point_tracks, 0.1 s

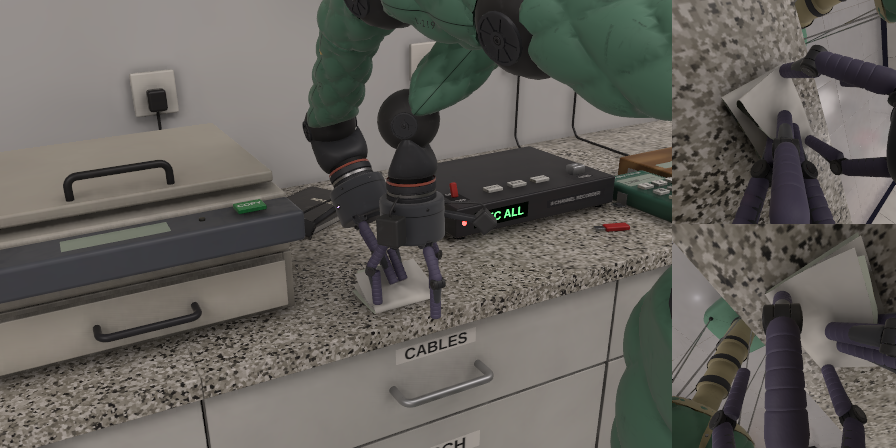R 107 103 899, 7 95 32, -40 -26 88, 88. L 83 73 943, 38 91 -18, 41 -34 -85, 5. Camera 454, -4 -93 -38
0: (411.3, 215.1, 0.861)
1: (435.8, 314.8, 0.852)
2: (395.2, 285.5, 0.947)
10: (360.8, 198.3, 0.965)
11: (397.7, 272.1, 0.933)
12: (389.1, 276.9, 0.954)

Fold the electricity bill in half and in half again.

0: (411.1, 215.6, 0.861)
1: (435.9, 315.2, 0.852)
2: (395.2, 286.0, 0.947)
10: (360.2, 195.6, 0.966)
11: (400.1, 267.4, 0.926)
12: (385.7, 275.7, 0.961)
